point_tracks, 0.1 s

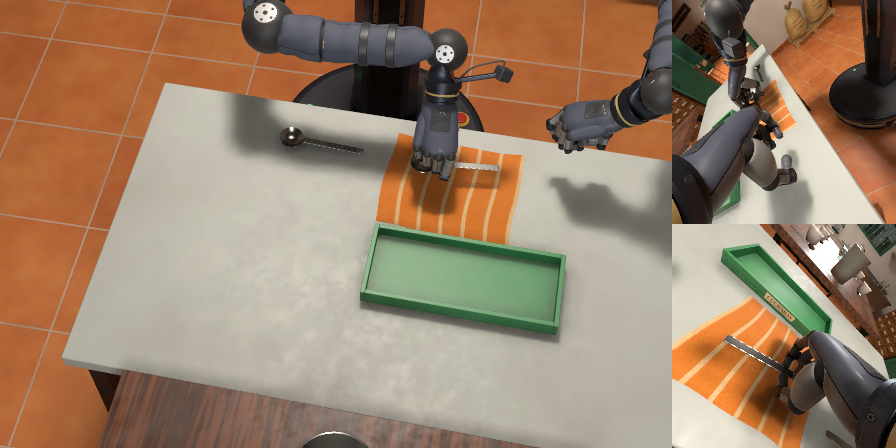R 190 -100 1953, 0 54 84, -11 83 -54, 2, tips 17 34 106, 19 57 108, 6 44 63, -10 42 57, -22 41 51. L 421 -140 1922, -2 54 84, 97 20 -11, 16, tips 17 -25 106, 17 -69 108, 6 -43 74, -10 -40 66, -22 -39 59. Base. Camera 1616, -1 -54 -84
0: (446.9, 125.9, 1.852)
1: (441.5, 162.5, 1.959)
2: (440.8, 172.3, 1.947)
3: (0.017, 0.034, 0.106)
4: (0.019, 0.057, 0.108)
5: (0.006, 0.044, 0.063)
6: (-0.010, 0.042, 0.057)
7: (-0.022, 0.041, 0.051)
10: (588.7, 100.3, 1.820)
11: (584.2, 145.3, 1.920)
12: (563.9, 141.3, 1.924)
13: (0.017, -0.025, 0.106)
14: (0.017, -0.069, 0.108)
15: (0.006, -0.043, 0.074)
16: (-0.010, -0.040, 0.066)
17: (-0.022, -0.039, 0.059)
base: (0.000, 0.000, 0.000)

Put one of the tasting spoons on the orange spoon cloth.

0: (446.6, 133.3, 1.868)
1: (441.6, 169.3, 1.974)
2: (441.0, 178.3, 1.963)
3: (0.018, 0.037, 0.105)
4: (0.019, 0.053, 0.106)
5: (0.006, 0.045, 0.063)
6: (-0.010, 0.041, 0.058)
10: (588.0, 100.3, 1.820)
11: (583.5, 145.2, 1.920)
12: (563.3, 141.2, 1.924)
13: (0.017, -0.025, 0.107)
17: (-0.021, -0.039, 0.060)
